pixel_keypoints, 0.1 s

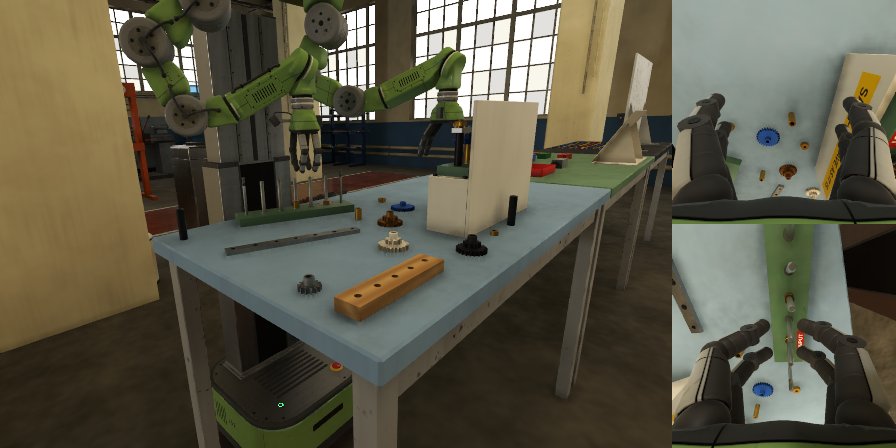R -84 -159 1012, 3 96 27, -41 -24 88, 29, tips 19 -23 147, 18 23 147, -18 23 147, -18 -22 146. L 334 -217 1127, 3 96 27, 72 17 -67, 126, tips 18 74 147, 18 -74 147, -18 -74 147, -18 74 147. Base. Camera 1118, -3 -96 -27

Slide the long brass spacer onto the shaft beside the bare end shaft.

R482344485488414481480411489t500500500i500500500m500499500r500500500 L609332500
